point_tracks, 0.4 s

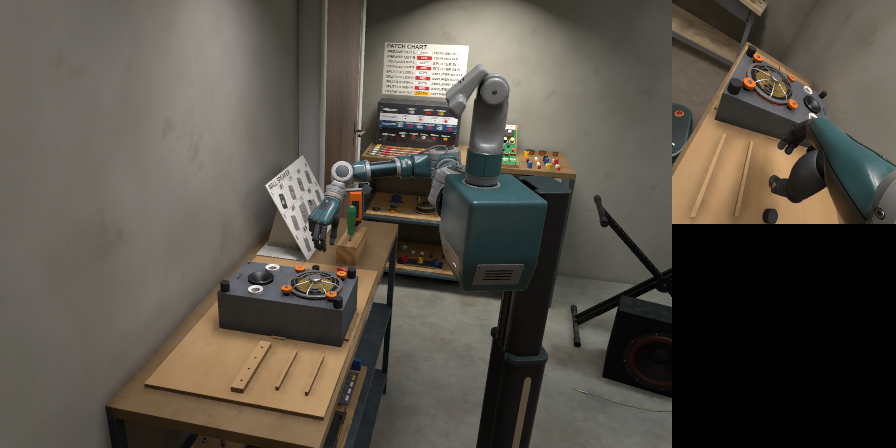R -27 62 1673, -2 94 34, -53 28 -80, 40, tips 15 19 124, 23 74 125, 7 74 125, -10 40 66, -21 39 60. Base. Camera 836, 2 -93 -37
0: (326.6, 206.0, 1.632)
1: (331.3, 240.3, 1.697)
2: (320.7, 246.3, 1.649)
3: (0.015, 0.019, 0.124)
4: (0.023, 0.074, 0.125)
5: (0.007, 0.074, 0.125)
6: (-0.010, 0.040, 0.066)
7: (-0.021, 0.039, 0.060)
base: (0.000, 0.000, 0.000)

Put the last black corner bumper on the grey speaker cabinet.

0: (315.7, 212.3, 1.714)
1: (322.7, 245.3, 1.774)
2: (307.4, 249.4, 1.741)
